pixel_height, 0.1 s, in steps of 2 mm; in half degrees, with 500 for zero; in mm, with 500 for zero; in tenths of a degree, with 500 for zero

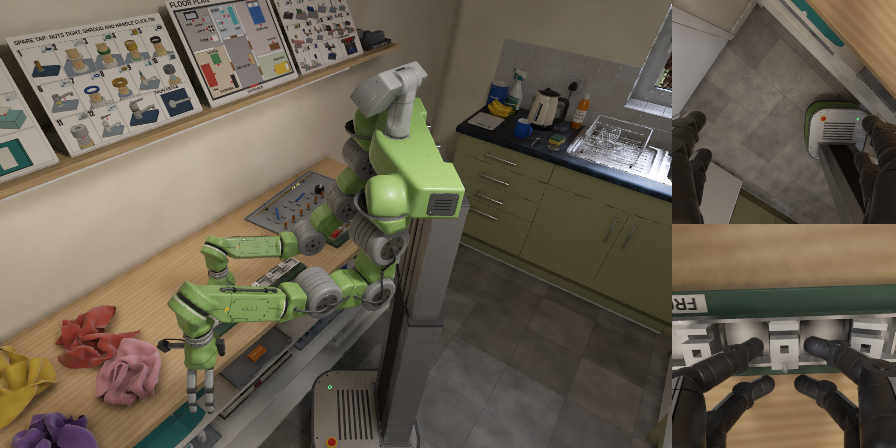R -327 1164 1051, 0 100 -2, -61 -1 -79, 33, tips 18 -24 146, 18 25 146, -18 17 144, -18 -16 144. L -250 922 608, 0 100 0, -4 0 100, 126, tips 18 74 147, 18 -74 147, -18 -74 147, -18 74 147. Base. Camera 2068, 3 60 80, 100 -5 0

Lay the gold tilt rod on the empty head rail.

R223305452500500500501t500499500i500500501m500507502r500492502 B500500500
